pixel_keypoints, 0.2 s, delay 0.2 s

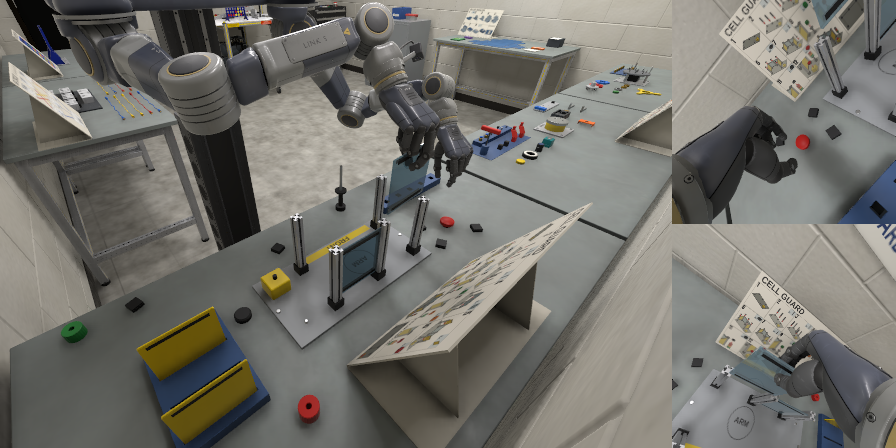R 149 -120 597, 3 80 60, 64 44 -63, 0, tips 15 38 124, 24 51 126, 6 52 125, -10 43 56, -22 42 51. L 296 -126 853, 0 78 62, -37 -58 73, 20, tips 15 -23 124, 15 -72 126, 7 -43 74, -10 -40 66, -22 -39 60. Base. Camera 568, 0 -78 -63

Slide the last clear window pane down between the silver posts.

R584314526572409512580413511t502517494i497491497m499492496r500500500l500500500 L616368500601424504612436497t500501500i500500500m500500500r500500500l500500500 B500500500
